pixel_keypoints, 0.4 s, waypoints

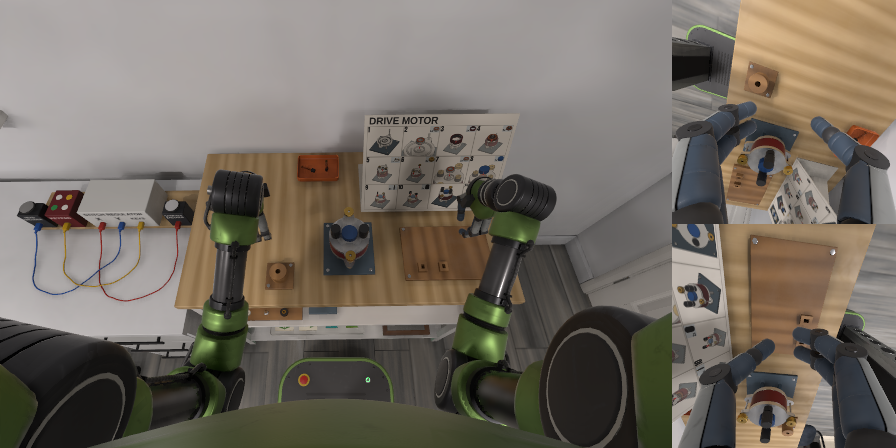R 323 -2 809, 0 47 88, 22 86 -46, 20, tips 0 -19 145, 12 18 147, -12 18 146. L -180 -8 763, 0 46 89, -26 -86 44, 60, tips 0 39 145, 12 -38 147, -12 -38 146. Base. Head 0 62. Camera 1756, 0 -47 -88

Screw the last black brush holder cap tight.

done
